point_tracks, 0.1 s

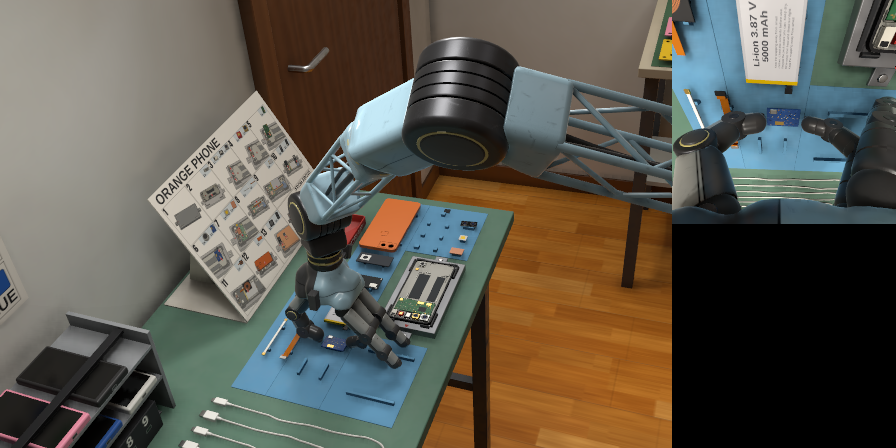R -2 211 1451, 9 84 53, 91 14 -38, 43, tips 0 -34 158, 30 119 162, 0 32 160, -30 125 157. Camera 1034, -12 -80 -59
0: (327.8, 287.1, 1.387)
1: (318.1, 337.0, 1.463)
2: (350.3, 344.0, 1.439)
3: (0.000, -0.034, 0.158)
4: (0.030, 0.119, 0.162)
5: (0.000, 0.032, 0.160)
6: (-0.030, 0.125, 0.157)

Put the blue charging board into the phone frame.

0: (327.9, 288.1, 1.388)
1: (318.2, 337.8, 1.464)
2: (350.5, 344.9, 1.440)
3: (0.000, -0.034, 0.159)
4: (0.030, 0.123, 0.158)
6: (-0.030, 0.124, 0.157)
